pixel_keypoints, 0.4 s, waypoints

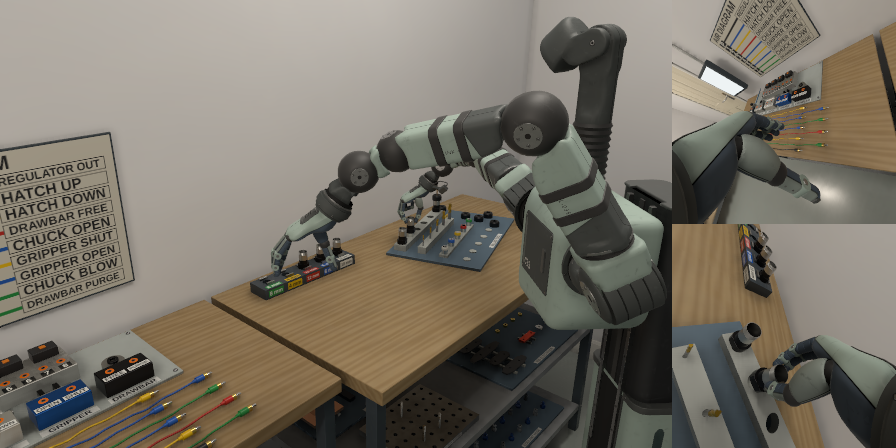R 243 -15 1840, 3 94 34, -100 0 9, 18, tips 13 23 104, 20 54 105, 6 53 106, -8 34 49. L -54 76 1017, 3 94 35, 100 -3 -1, 81, tips 13 10 103, 18 -89 104, 3 -89 105, -11 -90 102. Base. Camera 1579, -3 -94 -35

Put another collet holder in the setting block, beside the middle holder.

R567414478570468478562468478t501518494i498491497m499490496r500501499 L466467499497560499442563499 B500500500
